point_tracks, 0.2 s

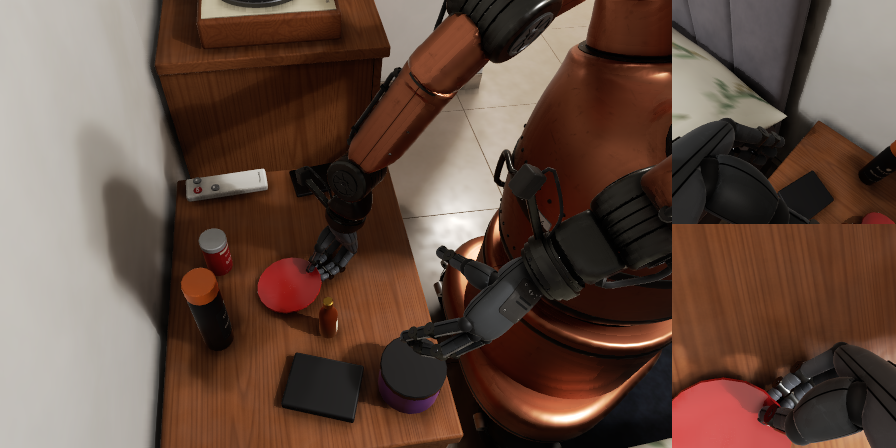R -37 76 915, -61 76 22, 51 16 85, 1, tips 13 32 104, 18 46 105, 3 45 104, -11 42 102. L 98 75 556, -61 -4 79, 40 -88 26, 81, tips 13 10 103, 18 -89 104, 3 -89 105, -11 -90 102. Camera 785, 0 -62 -78
0: (356.3, 213.9, 0.888)
1: (310.3, 265.9, 0.906)
2: (316.7, 267.0, 0.923)
3: (0.013, 0.032, 0.104)
4: (0.018, 0.046, 0.105)
5: (0.003, 0.045, 0.104)
6: (-0.011, 0.042, 0.102)
10: (529.9, 313.8, 0.461)
11: (443.7, 251.7, 0.570)
12: (410.6, 338.6, 0.543)
13: (0.013, 0.010, 0.103)
14: (0.018, -0.089, 0.104)
15: (0.003, -0.089, 0.105)
16: (-0.011, -0.090, 0.102)

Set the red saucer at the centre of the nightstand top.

0: (356.8, 212.6, 0.885)
1: (310.5, 264.8, 0.902)
2: (317.4, 266.0, 0.921)
3: (0.013, 0.033, 0.104)
4: (0.018, 0.047, 0.105)
5: (0.003, 0.046, 0.104)
6: (-0.011, 0.043, 0.102)
10: (530.0, 313.6, 0.461)
11: (443.8, 251.6, 0.570)
12: (410.6, 338.4, 0.543)
